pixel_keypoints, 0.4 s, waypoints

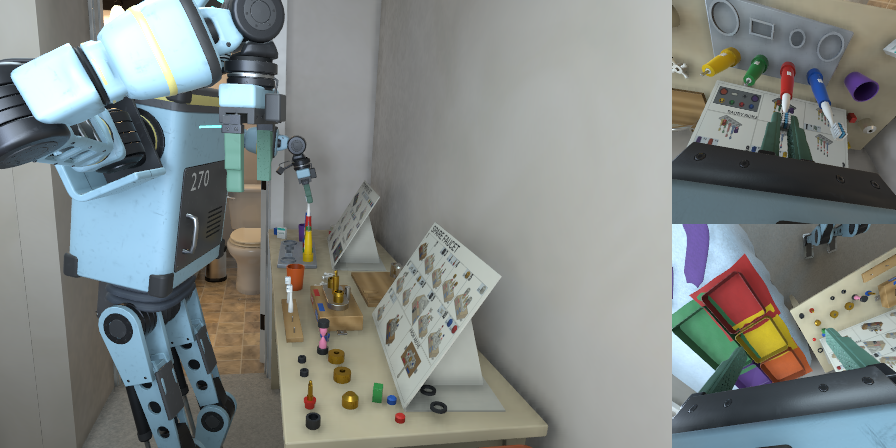R -118 -65 648, -4 97 22, 15 -21 96, 110. L -99 -93 1759, 21 95 24, -7 -23 97, 11. Base. Camera 1317, 4 -97 -22

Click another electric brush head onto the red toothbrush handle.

R415295499 L466415499473460496473461503 B500500500
